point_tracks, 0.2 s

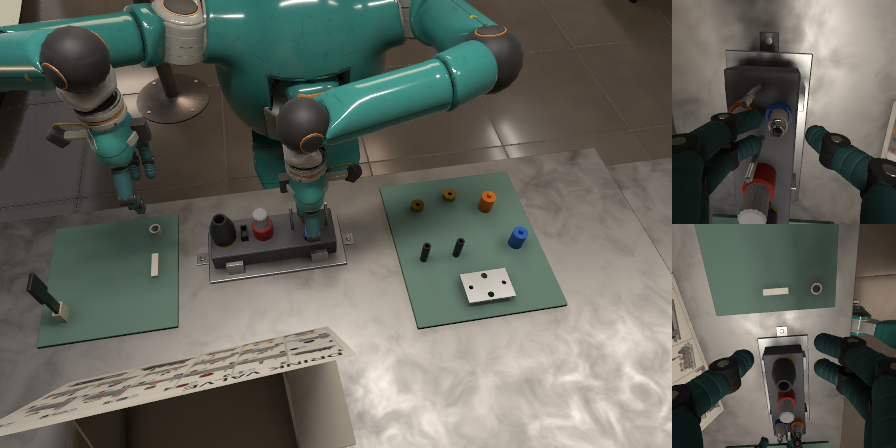R -296 -55 785, 0 57 82, -14 -82 56, 48, tips 0 -33 146, 12 32 146, -12 32 147. L -44 -3 877, -1 54 84, 16 83 -53, 34, tips 0 26 145, 12 -25 146, -12 -25 147. Base. Camera 821, 1 -57 -82
0: (111.0, 130.0, 0.686)
1: (137.8, 204.6, 0.766)
2: (140.9, 169.7, 0.804)
3: (0.000, -0.033, 0.146)
4: (0.012, 0.032, 0.146)
5: (-0.012, 0.032, 0.147)
10: (306.1, 177.9, 0.776)
11: (311.2, 235.0, 0.862)
12: (307.0, 208.3, 0.891)
13: (0.000, 0.026, 0.145)
14: (0.012, -0.025, 0.146)
15: (-0.012, -0.025, 0.147)
base: (0.000, 0.000, 0.000)

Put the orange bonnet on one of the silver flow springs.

0: (111.0, 130.0, 0.686)
1: (137.8, 204.7, 0.766)
2: (140.9, 169.6, 0.804)
4: (0.012, 0.031, 0.146)
10: (305.7, 171.3, 0.763)
11: (310.9, 229.9, 0.850)
12: (306.7, 203.0, 0.879)
14: (0.012, -0.026, 0.146)
15: (-0.012, -0.025, 0.146)
